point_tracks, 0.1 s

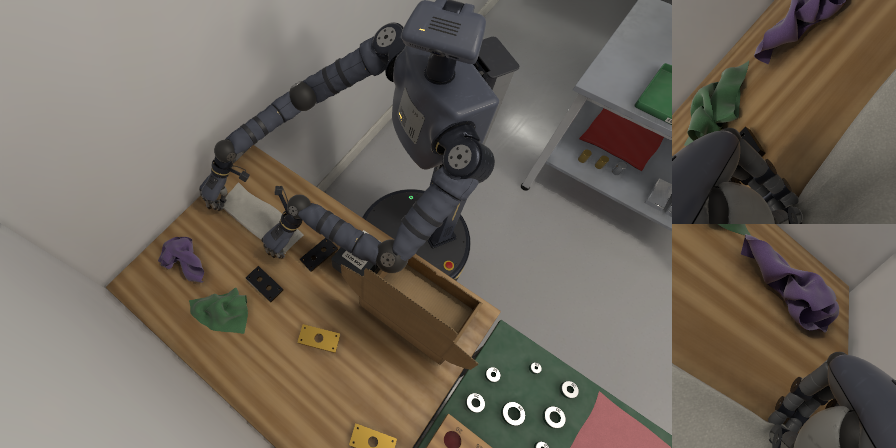R -402 -67 1577, 5 45 89, -67 68 -30, 0, tips 15 45 122, 20 56 125, 4 54 124, -13 50 122, -28 52 109. L -195 77 1497, 5 44 90, 83 -51 21, 0, tips 15 -40 124, 17 -53 126, 4 -51 126, -13 -47 121, -28 -49 109. Base. Camera 1386, -5 -44 -89
0: (210.3, 186.2, 1.470)
1: (222.7, 202.1, 1.580)
2: (218.4, 205.9, 1.574)
3: (0.015, 0.045, 0.122)
4: (0.020, 0.056, 0.125)
5: (0.004, 0.054, 0.124)
6: (-0.013, 0.050, 0.122)
7: (-0.028, 0.052, 0.109)
10: (270.0, 230.8, 1.389)
11: (279.0, 244.6, 1.499)
12: (273.8, 247.7, 1.495)
13: (0.015, -0.040, 0.124)
14: (0.017, -0.053, 0.126)
15: (0.004, -0.051, 0.126)
16: (-0.013, -0.047, 0.121)
17: (-0.028, -0.049, 0.109)
base: (0.000, 0.000, 0.000)

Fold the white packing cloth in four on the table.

0: (209.8, 187.0, 1.471)
1: (222.1, 202.8, 1.582)
2: (217.8, 206.7, 1.575)
3: (0.018, 0.064, 0.112)
4: (0.020, 0.041, 0.119)
5: (0.004, 0.048, 0.121)
10: (269.8, 231.7, 1.390)
11: (278.7, 245.4, 1.500)
12: (273.6, 248.6, 1.496)
13: (0.019, -0.068, 0.111)
14: (0.020, -0.036, 0.119)
15: (0.005, -0.042, 0.121)
